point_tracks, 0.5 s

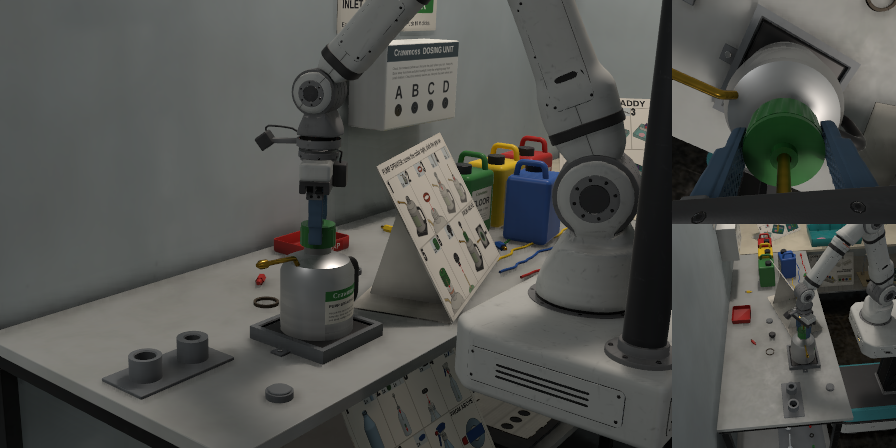R -29 12 1358, -2 96 26, 9 -26 96, 55. Base. Camera 1309, 2 -96 -26
0: (317.7, 156.5, 1.327)
1: (314.0, 236.8, 1.322)
2: (319.4, 224.3, 1.394)
base: (0.000, 0.000, 0.000)

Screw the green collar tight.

0: (317.7, 157.6, 1.328)
1: (312.2, 238.7, 1.318)
2: (320.3, 224.6, 1.400)
